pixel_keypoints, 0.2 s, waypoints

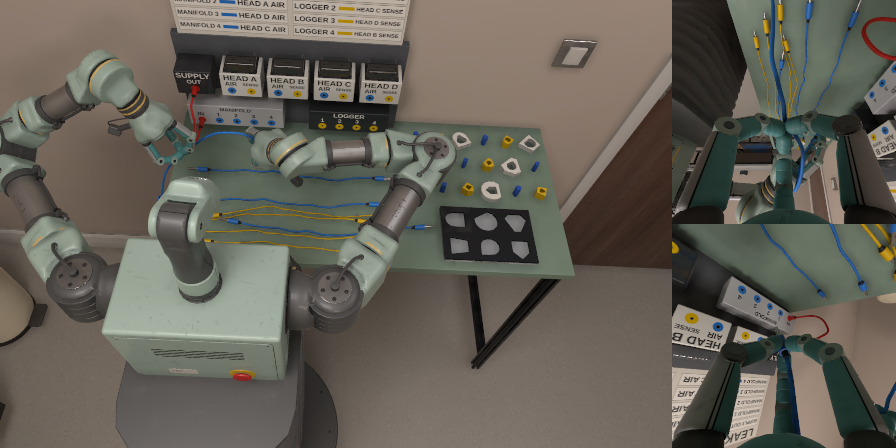R -185 -185 1244, -43 -22 87, -90 22 -39, 8, tips 0 -11 146, 9 5 146, -13 8 146. L -334 -153 1157, 38 51 77, -42 -65 63, 1, tips 0 11 133, 5 -4 133, -7 -4 132. Base. Camera 2035, 5 -53 -85

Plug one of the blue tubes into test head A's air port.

R428391508420370503412374508t500514493i483491489m519489488 L308337505342389503345394507t500496497i495504496m504502498 B500500500
